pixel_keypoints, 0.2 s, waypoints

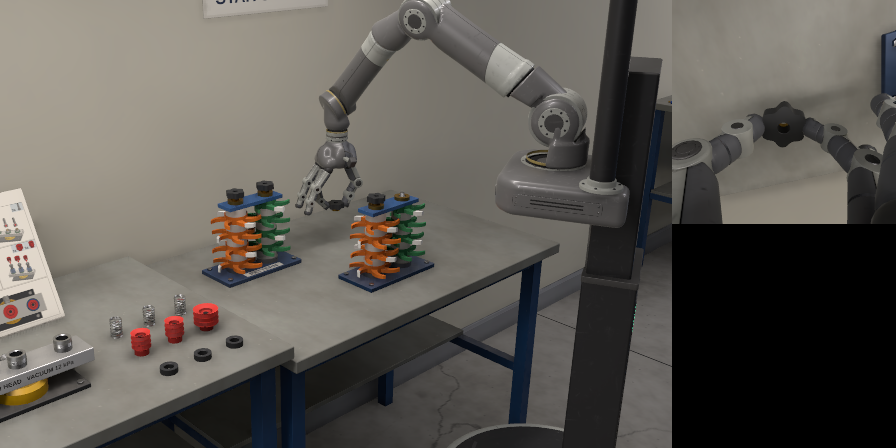R -2 -65 2380, -2 93 36, -91 13 -39, 36, tips 0 -31 175, 30 94 176, 0 28 178, -30 95 176. Base. Camera 903, 1 -94 -35

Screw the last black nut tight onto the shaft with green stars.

R510393483517456481503458485t500518494i500500500m500471490r500499501 B500500500
